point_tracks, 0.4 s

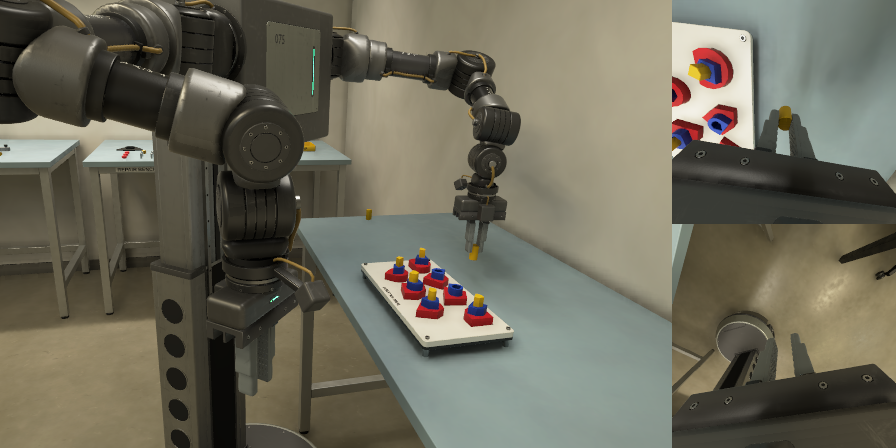R -93 177 577, -5 95 31, -44 26 -86, 20. L 330 54 1182, -5 95 31, 99 0 15, 16. Base. Camera 1357, 4 -95 -31
0: (254.5, 281.2, 0.540)
1: (264.6, 366.6, 0.594)
2: (244.6, 384.7, 0.559)
10: (480.2, 197.1, 1.144)
11: (480.3, 245.6, 1.184)
12: (466.1, 245.7, 1.179)
base: (0.000, 0.000, 0.000)

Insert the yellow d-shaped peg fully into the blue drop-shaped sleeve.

0: (254.4, 281.1, 0.540)
1: (264.6, 366.5, 0.594)
2: (244.6, 384.6, 0.559)
10: (470.8, 201.7, 1.046)
11: (471.0, 255.5, 1.079)
12: (456.0, 253.5, 1.087)
